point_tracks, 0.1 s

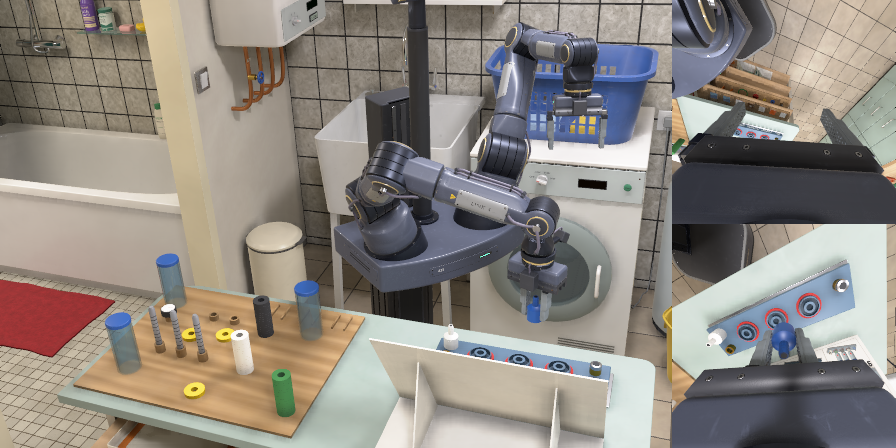R 419 184 1631, 7 88 47, 76 26 -60, 31. L 598 -200 1927, 5 96 28, 99 -1 -14, 110. Base. Camera 1125, -8 -88 -47
0: (536.8, 261.5, 1.574)
1: (523.0, 306.2, 1.646)
2: (545.2, 314.2, 1.615)
10: (576.7, 94.5, 1.893)
11: (602.1, 142.2, 1.918)
12: (548.1, 143.6, 1.937)
base: (0.000, 0.000, 0.000)

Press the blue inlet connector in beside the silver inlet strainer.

0: (563.7, 266.4, 1.560)
1: (550.6, 312.3, 1.629)
2: (569.9, 318.7, 1.604)
10: (576.8, 94.5, 1.893)
11: (602.2, 142.1, 1.918)
12: (548.2, 143.6, 1.937)
